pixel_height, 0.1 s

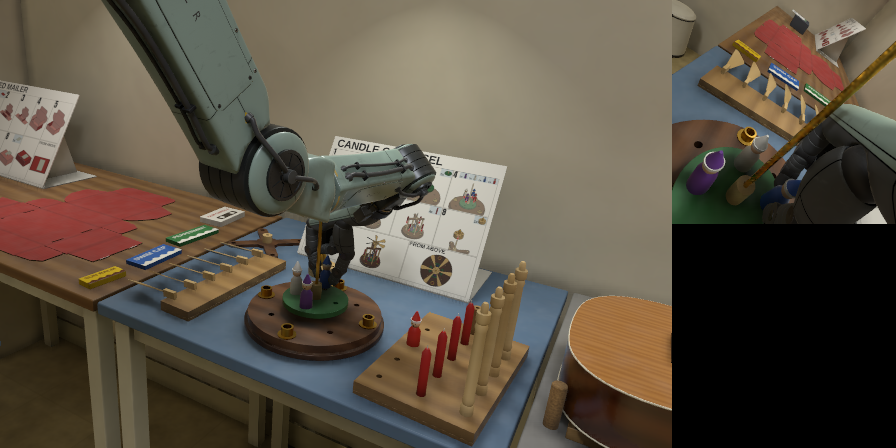R 12 438 960, -6 100 4, -78 -7 62, 8, tips 20 36 148, 21 71 150, 9 54 76, -14 52 68. Base. Camera 527, 2 34 94, 100 -7 0

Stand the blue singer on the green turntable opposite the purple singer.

R324273086500500500492t501510497i502491497m500500500r500500500
